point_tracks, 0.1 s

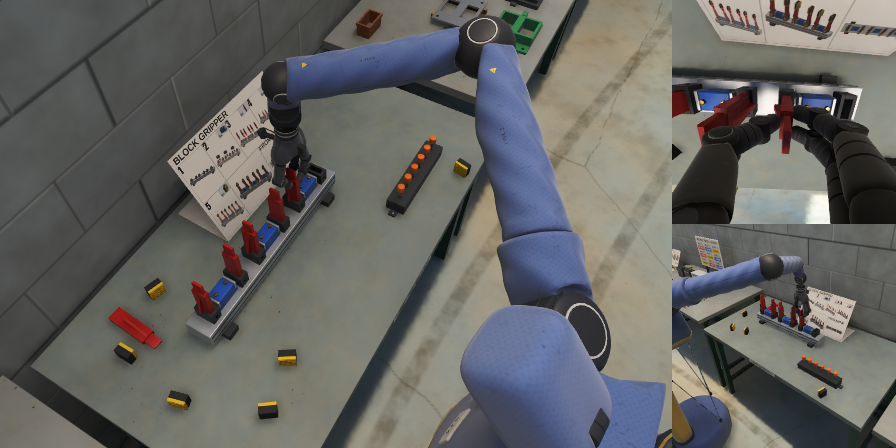R -122 -121 1527, -1 58 82, 51 -70 50, 12, tips 0 -15 176, 15 19 178, -15 19 178. Base. Camera 1379, 0 -57 -82
0: (287.2, 147.7, 1.429)
1: (286.8, 182.0, 1.519)
2: (293.2, 174.3, 1.535)
3: (0.000, -0.015, 0.176)
4: (0.015, 0.019, 0.178)
5: (-0.015, 0.019, 0.178)
base: (0.000, 0.000, 0.000)

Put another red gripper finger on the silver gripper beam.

0: (287.0, 147.8, 1.429)
1: (286.4, 182.4, 1.519)
2: (293.2, 174.2, 1.536)
3: (0.000, -0.017, 0.177)
4: (0.015, 0.021, 0.178)
5: (-0.015, 0.021, 0.178)
